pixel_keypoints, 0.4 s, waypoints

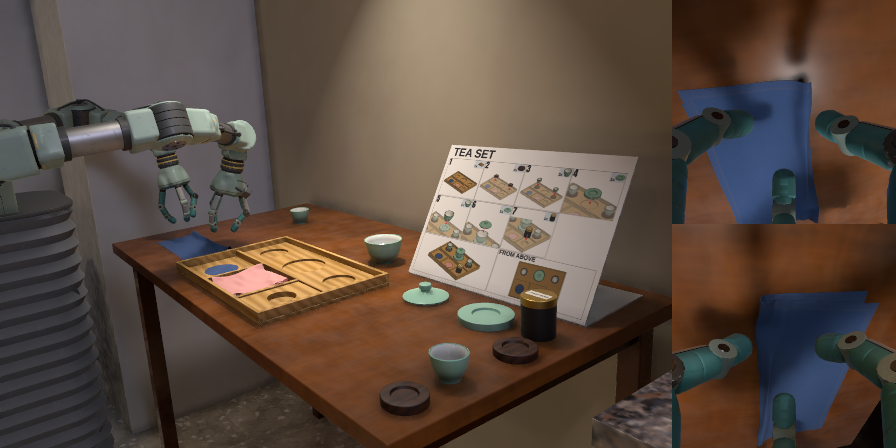R -306 2 1619, -22 95 23, -96 -17 -21, 50, tips 0 -34 147, 29 16 147, -28 16 147. L -444 -23 1770, 24 95 18, 53 -28 80, 50, tips 0 33 147, 28 -16 147, -28 -16 147. Base. Camera 442, -7 -97 -24

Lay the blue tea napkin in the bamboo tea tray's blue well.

R376429524393491533365496523t500499500i501501500m499501500 L318436447349485458325505463t500501500i501499500m499499500 B500500500
